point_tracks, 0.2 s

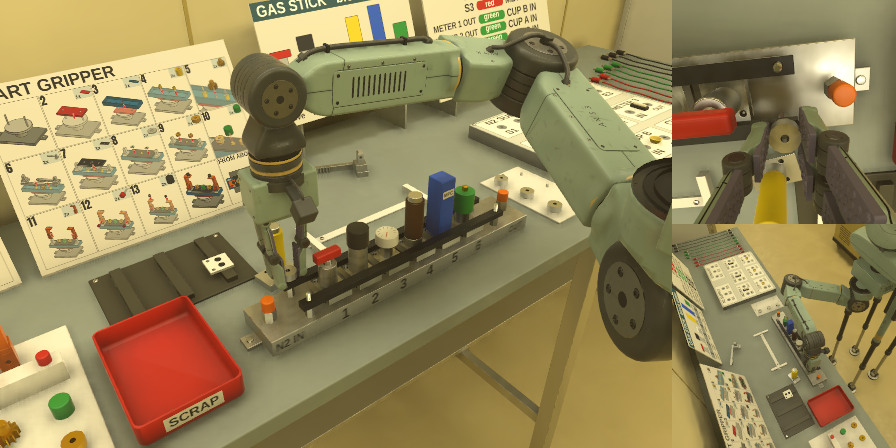R -65 57 738, 4 83 55, -88 29 -38, 22. Base. Camera 526, -4 -84 -55
0: (278.1, 188.0, 0.672)
1: (300.9, 260.2, 0.746)
2: (272.3, 270.3, 0.730)
base: (0.000, 0.000, 0.000)

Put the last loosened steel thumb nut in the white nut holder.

0: (277.6, 188.2, 0.671)
1: (293.0, 259.0, 0.749)
2: (278.9, 272.1, 0.726)
